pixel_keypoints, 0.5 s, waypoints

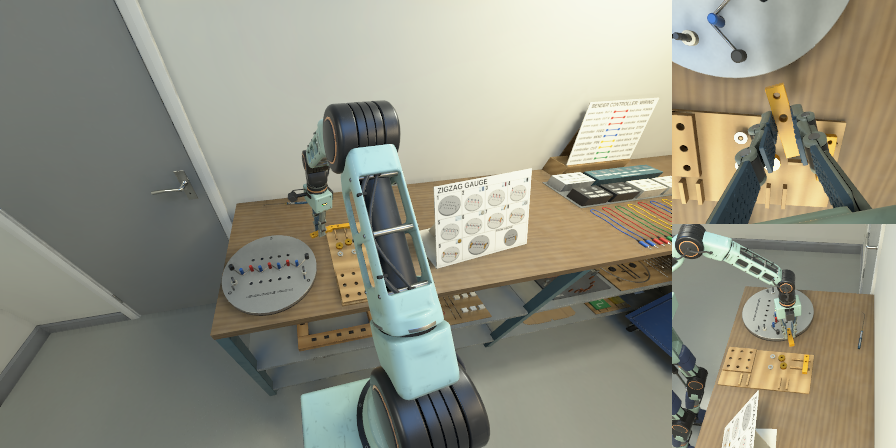R -60 19 853, 0 72 69, -51 -60 62, 19. Base. Camera 694, 0 -72 -69

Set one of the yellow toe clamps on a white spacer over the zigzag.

R434496413444536431438532413 B500500500
